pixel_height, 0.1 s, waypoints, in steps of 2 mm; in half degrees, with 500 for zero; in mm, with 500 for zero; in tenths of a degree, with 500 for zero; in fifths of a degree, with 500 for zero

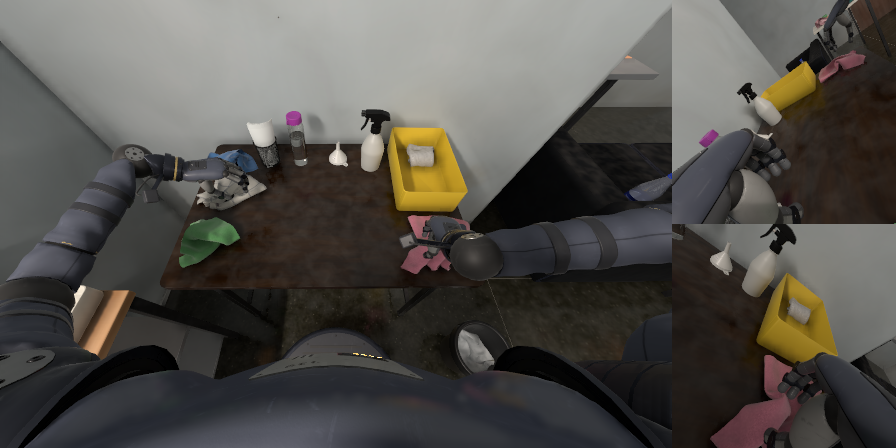R 235 514 268, 2 100 7, 22 -8 97, 43, tips 15 18 124, 21 76 125, 4 76 125, -12 76 121, -28 78 110. L -290 496 426, 30 95 10, -89 32 -32, 40, tips 15 -19 124, 21 -75 126, 4 -75 126, -13 -75 121, -27 -77 109. Base. Head 0 57. Camera 1299, 0 84 54, 100 0 0

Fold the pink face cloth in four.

R428242393499491501501t500499500i500500500m500500500r500500500l500500500 L235191401500500500501t500500500i500500500m500500500r500500500l500500500 B500500500 E497499
